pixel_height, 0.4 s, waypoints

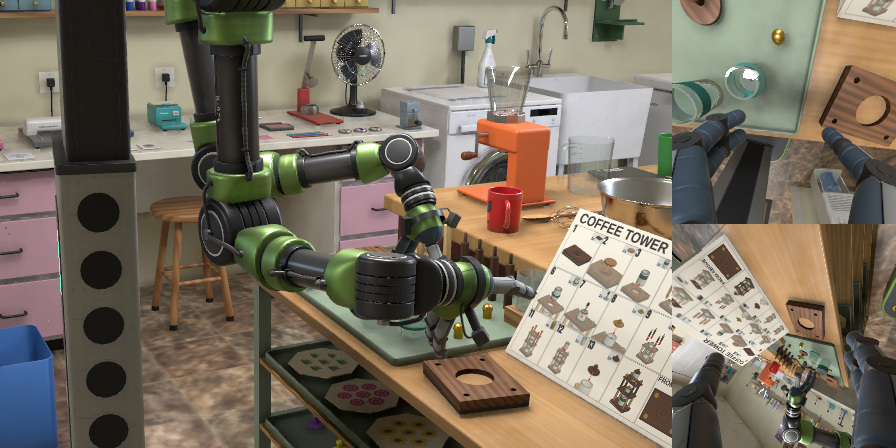R 214 499 1282, 39 62 68, -84 55 -3, 126, tips 0 -75 146, 12 74 147, -12 74 147. L 164 591 1678, 0 100 -1, 49 -1 -87, 82, tips 0 50 145, 12 -49 147, -12 -49 147. Base. Camera 725, 1 27 96, 100 -2 0

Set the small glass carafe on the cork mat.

R481318226500500500500 L378270121501495501501t500500500i500500500m500500500
